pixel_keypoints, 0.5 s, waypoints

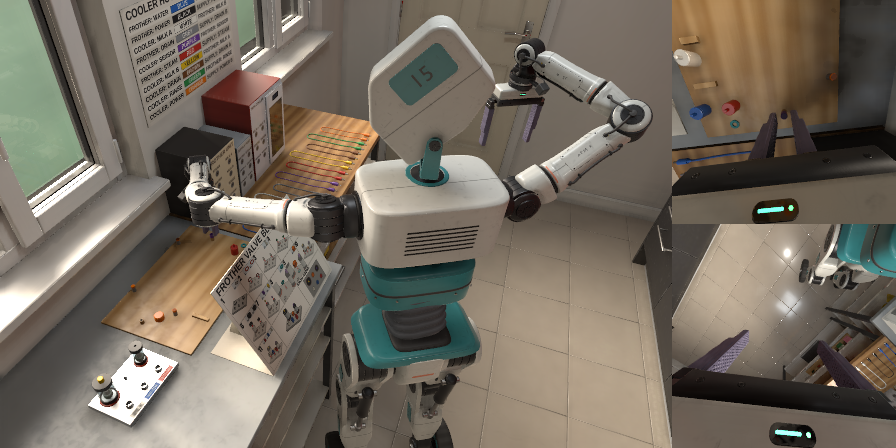R 497 -251 1453, -3 76 65, -98 10 -16, 128. L -420 21 1655, -3 76 65, -94 -24 24, 25. Base. Camera 1156, 3 -76 -65

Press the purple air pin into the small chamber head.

R677316500 L371472507 B500500500
